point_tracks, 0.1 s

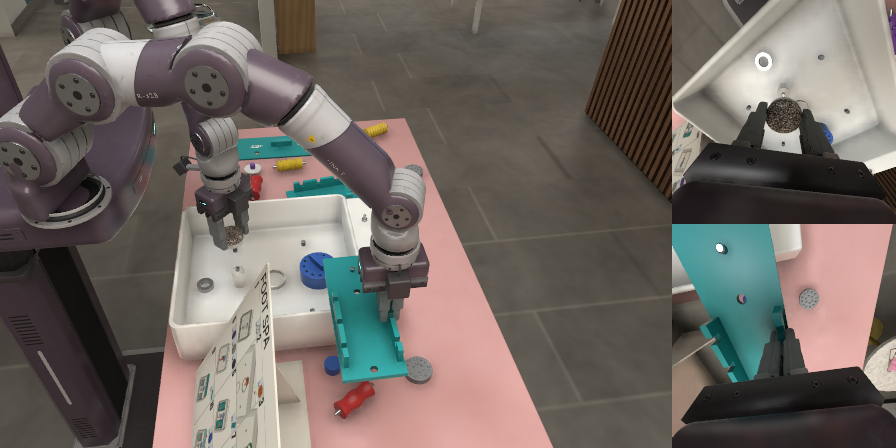R 83 136 855, 0 75 66, 99 -9 10, 8. L -202 20 1045, 0 75 66, 61 -52 60, 46. Base. Camera 1637, 0 -75 -66
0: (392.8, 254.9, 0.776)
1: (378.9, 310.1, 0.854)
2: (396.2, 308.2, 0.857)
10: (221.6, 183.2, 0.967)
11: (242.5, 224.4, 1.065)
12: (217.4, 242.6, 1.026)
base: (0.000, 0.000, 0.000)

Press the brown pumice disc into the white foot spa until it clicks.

0: (394.2, 254.9, 0.776)
1: (382.0, 309.8, 0.855)
2: (394.7, 308.5, 0.857)
10: (222.7, 184.4, 0.969)
11: (241.6, 226.7, 1.064)
12: (220.4, 242.2, 1.031)
